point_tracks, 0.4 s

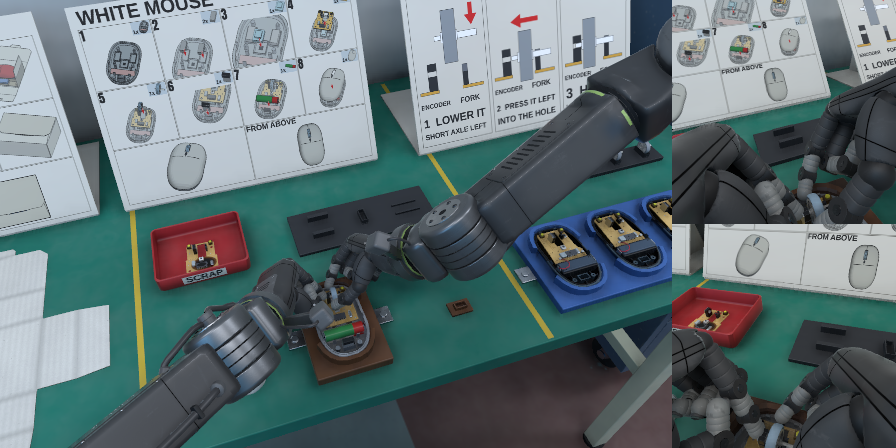R -2 87 676, -55 75 37, -27 -57 78, 16, tips 14 19 104, 13 58 105, 6 38 52, -9 36 47, -18 35 43. L -21 91 672, 54 31 78, 31 79 -53, 0, tips 18 -37 68, 15 -39 104, 5 -37 63, -9 -34 56, -19 -33 50. Camera 596, -3 -67 -74
0: (388.0, 219.8, 0.632)
1: (337.4, 300.0, 0.662)
2: (329.9, 281.1, 0.690)
3: (0.014, 0.019, 0.104)
4: (0.013, 0.058, 0.105)
5: (0.006, 0.038, 0.052)
6: (-0.009, 0.036, 0.047)
7: (-0.018, 0.035, 0.043)
10: (256.8, 272.0, 0.578)
11: (320.8, 301.4, 0.666)
12: (316.2, 287.9, 0.677)
13: (0.018, -0.037, 0.068)
14: (0.015, -0.039, 0.104)
15: (0.005, -0.037, 0.063)
16: (-0.009, -0.034, 0.056)
17: (-0.019, -0.033, 0.050)

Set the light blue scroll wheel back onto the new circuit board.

0: (388.7, 215.7, 0.627)
1: (337.6, 296.5, 0.657)
2: (330.2, 277.9, 0.685)
3: (0.013, 0.020, 0.104)
5: (0.005, 0.037, 0.061)
6: (-0.009, 0.034, 0.052)
7: (-0.018, 0.034, 0.049)
10: (259.6, 273.4, 0.580)
11: (323.2, 302.9, 0.668)
12: (318.6, 289.5, 0.678)
13: (0.019, -0.037, 0.067)
14: (0.016, -0.033, 0.101)
15: (0.005, -0.036, 0.063)
